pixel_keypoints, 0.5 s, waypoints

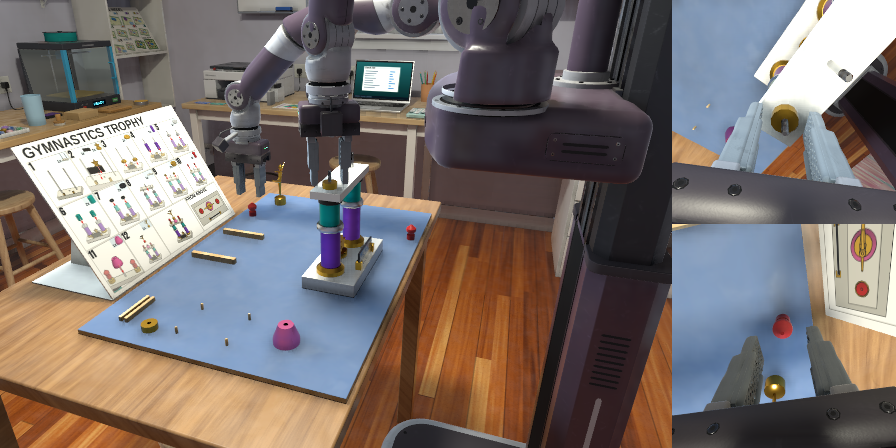R -206 -83 1173, 0 92 40, -94 -13 31, 42. L -11 -81 819, 0 91 41, 99 -6 12, 40. Base. Camera 471, 0 -92 -40

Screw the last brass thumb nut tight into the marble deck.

R411375500 L462291452 B500500500
